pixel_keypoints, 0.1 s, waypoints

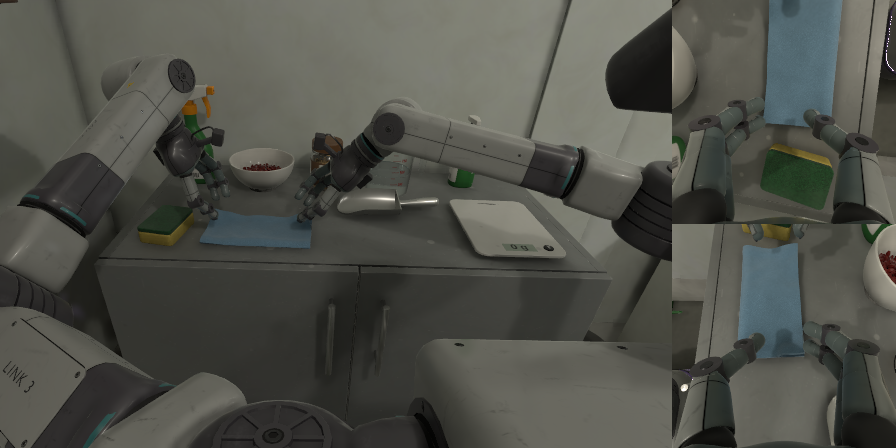R -59 -35 768, -70 57 44, -1 -62 79, 42, tips 0 -30 146, 12 29 147, -12 29 147. L -226 -42 758, 32 71 63, 0 66 -75, 42, tips 0 31 146, 12 -29 147, -12 -29 147. Camera 1217, 5 -86 -50

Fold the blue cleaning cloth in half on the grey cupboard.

R517397477470473479472445480t500500500i500500500m500499500 L339369475372465480379437476t500501500i500500500m500500500
